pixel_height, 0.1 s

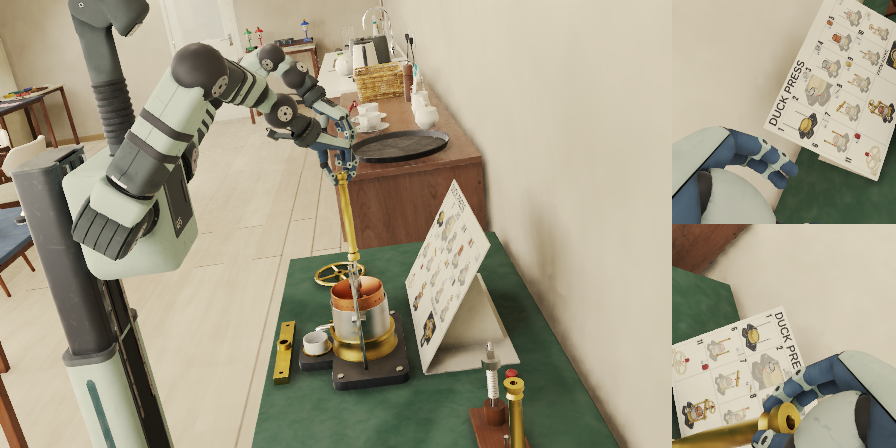R -51 390 1336, 9 99 -5, 87 -6 49, 13, tips 12 27 104, 19 51 104, 5 53 105, -8 36 47. L -53 377 1605, 0 100 0, -90 0 43, 39, tips 12 -14 104, 20 -65 106, 5 -65 105, -9 -34 56. Base. Camera 759, -5 34 94, 99 15 0

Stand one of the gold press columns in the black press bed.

R341191338500500500487t500510497i500496499m500492497r500500500 L337142382t500500500m500500500r500500500 B500500500
